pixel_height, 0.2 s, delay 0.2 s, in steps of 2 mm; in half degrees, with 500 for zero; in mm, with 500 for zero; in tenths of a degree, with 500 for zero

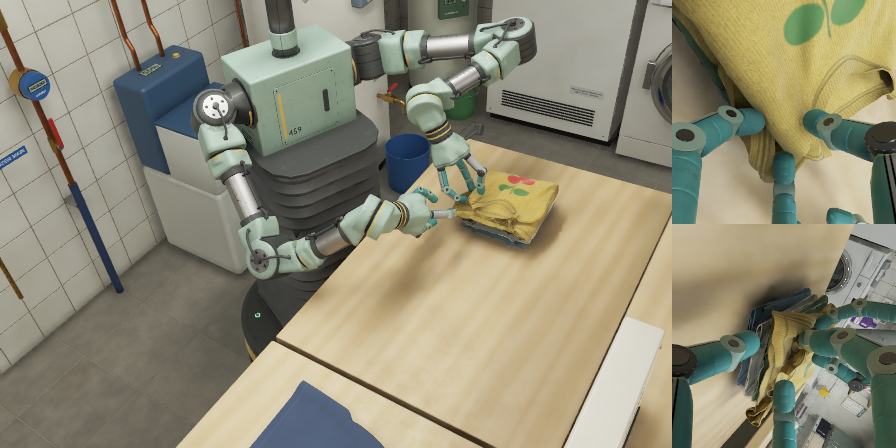R 140 1007 1178, 63 50 60, 46 -86 23, 43, tips 0 -29 147, 25 15 147, -25 15 147. L 226 1006 1241, 43 85 -30, 70 -53 -48, 34, tips 0 25 146, 22 -13 146, -21 -12 147. Base. Camera 1900, -6 65 75, 100 9 0

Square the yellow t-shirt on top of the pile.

R437210446500500500499t500500500i500500499m500500499 L471191446500500500489t500494500i496503500m506504500 B500500500
